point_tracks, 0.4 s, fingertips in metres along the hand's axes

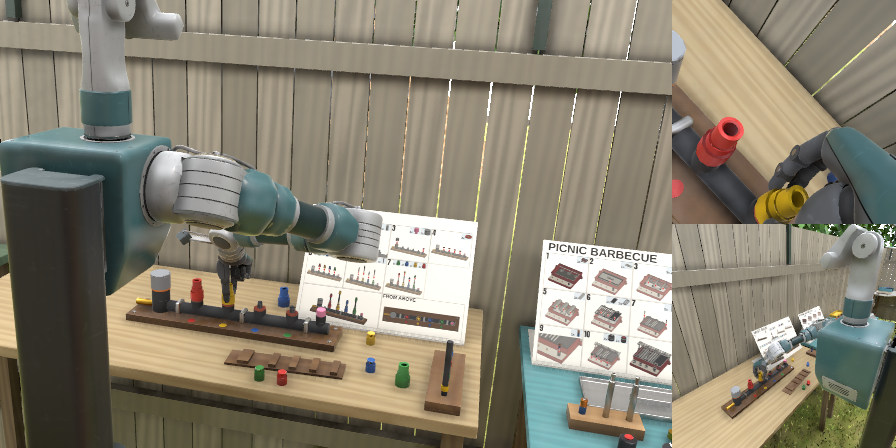R -259 166 1610, -6 95 30, -2 -30 95, 22, tips 15 27 124, 24 63 126, 5 65 125, -10 43 56, -22 42 51. Base. Camera 745, 5 -95 -30
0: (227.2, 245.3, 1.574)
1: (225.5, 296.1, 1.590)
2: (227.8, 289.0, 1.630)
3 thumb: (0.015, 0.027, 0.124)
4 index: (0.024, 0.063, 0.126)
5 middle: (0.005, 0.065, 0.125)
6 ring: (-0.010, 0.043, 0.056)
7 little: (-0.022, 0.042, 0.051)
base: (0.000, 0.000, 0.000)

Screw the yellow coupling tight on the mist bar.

0: (226.7, 245.1, 1.573)
1: (224.0, 294.5, 1.597)
2: (229.0, 290.2, 1.622)
3 thumb: (0.019, 0.051, 0.115)
4 index: (0.021, 0.048, 0.120)
5 middle: (0.005, 0.052, 0.120)
7 little: (-0.021, 0.041, 0.051)
